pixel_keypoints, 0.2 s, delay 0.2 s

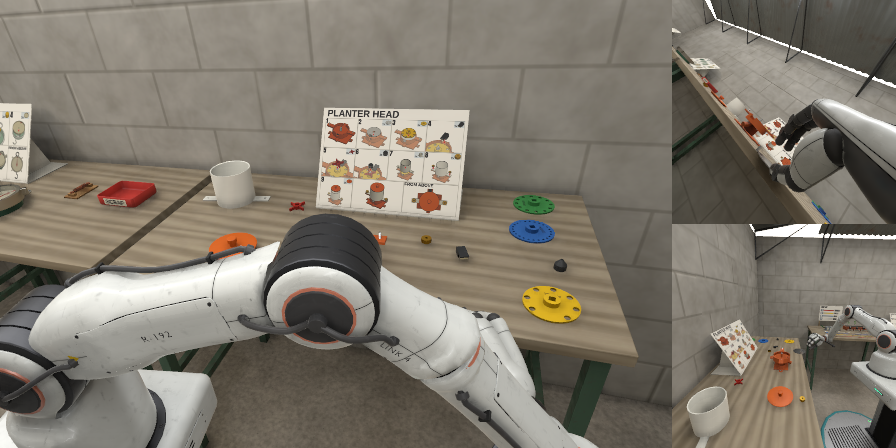R 184 205 770, -11 2 99, -42 -91 -3, 36, tips 21 38 176, 34 95 178, 9 95 178, -14 57 94, -30 55 85. Base. Camera 627, -7 -85 -52

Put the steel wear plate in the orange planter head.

R625659507604673498588640505t500500500i500500500m500500500r500500500l500500499
